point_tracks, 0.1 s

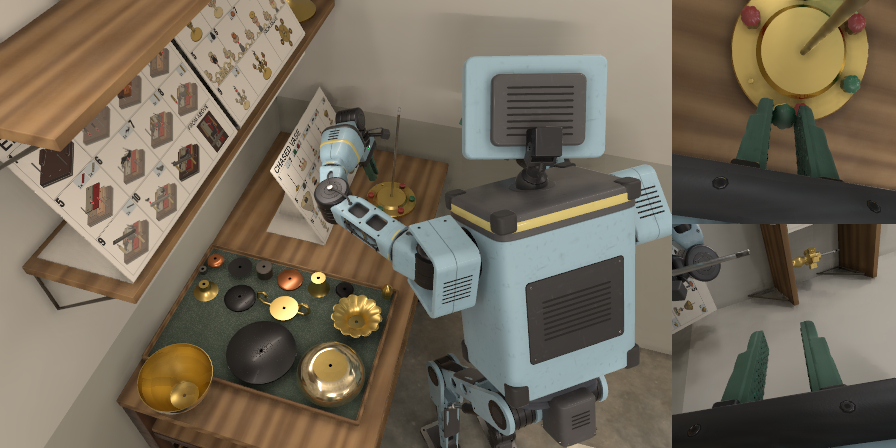R 365 -295 1526, -87 -49 0, 30 -54 -79, 29. L 119 -159 1747, 36 71 61, -30 71 -64, 20. Base. Camera 1274, -1 -67 -74
0: (503.9, 138.1, 1.526)
1: (462.1, 122.7, 1.545)
2: (470.7, 110.6, 1.507)
10: (359.5, 143.2, 1.675)
11: (370.6, 177.3, 1.735)
12: (373.9, 169.2, 1.760)
base: (0.000, 0.000, 0.000)

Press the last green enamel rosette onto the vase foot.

0: (503.9, 138.0, 1.526)
1: (462.1, 122.7, 1.545)
2: (470.7, 110.6, 1.507)
10: (362.4, 141.6, 1.691)
11: (373.7, 174.5, 1.752)
12: (376.2, 170.6, 1.764)
